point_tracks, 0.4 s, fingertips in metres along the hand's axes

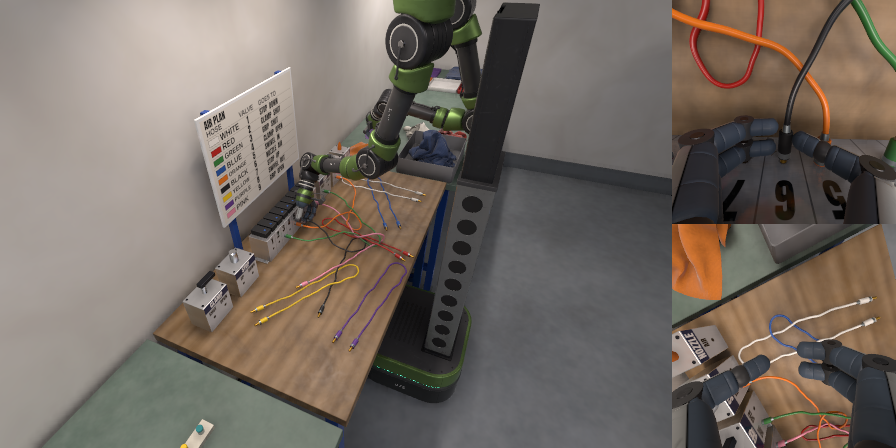R 184 -352 1674, 14 69 71, 71 42 -56, 26, tips 0 -22 129, 12 21 130, -12 21 130. L -119 -12 1523, 1 81 59, -45 53 -72, 14, tips 0 17 128, 12 -14 130, -12 -15 129. Base. Camera 969, -3 -78 -62
0: (374.6, 119.5, 1.589)
1: (372.5, 141.9, 1.687)
2: (380.6, 145.1, 1.661)
3 thumb: (0.000, -0.022, 0.129)
4 index: (0.012, 0.021, 0.130)
5 middle: (-0.012, 0.021, 0.130)
10: (303.7, 194.8, 1.452)
11: (303.4, 222.3, 1.511)
12: (307.7, 217.9, 1.535)
13 thumb: (0.000, 0.017, 0.128)
14 index: (0.012, -0.014, 0.130)
15 middle: (-0.012, -0.015, 0.129)
base: (0.000, 0.000, 0.000)

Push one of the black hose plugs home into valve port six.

0: (374.5, 119.6, 1.589)
1: (372.5, 142.0, 1.687)
2: (380.5, 145.1, 1.661)
3 thumb: (0.000, -0.023, 0.129)
10: (303.9, 194.8, 1.452)
11: (303.8, 222.3, 1.512)
12: (307.8, 218.1, 1.535)
13 thumb: (0.000, 0.019, 0.130)
14 index: (0.012, -0.010, 0.131)
15 middle: (-0.012, -0.011, 0.131)
